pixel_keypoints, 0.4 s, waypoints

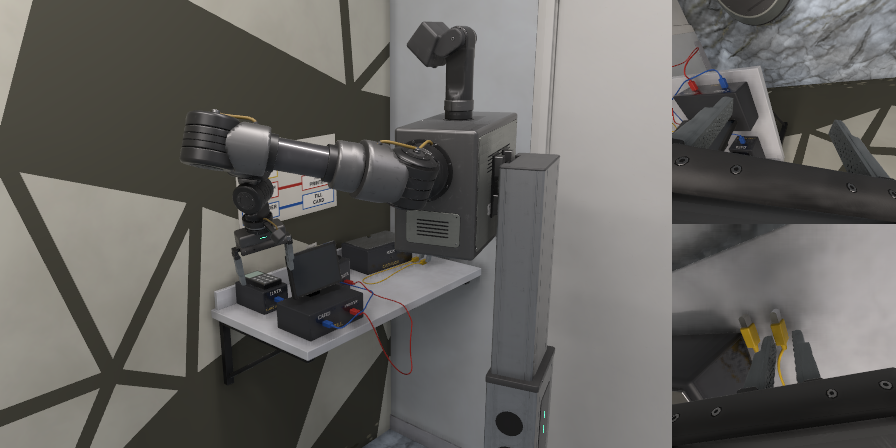R 323 119 2337, -15 88 44, 68 42 -60, 20. L -165 113 1533, 9 87 48, -91 28 -32, 110. Base. Camera 784, -3 -96 -27

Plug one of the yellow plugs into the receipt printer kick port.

R596507501 L423504500 B500500500
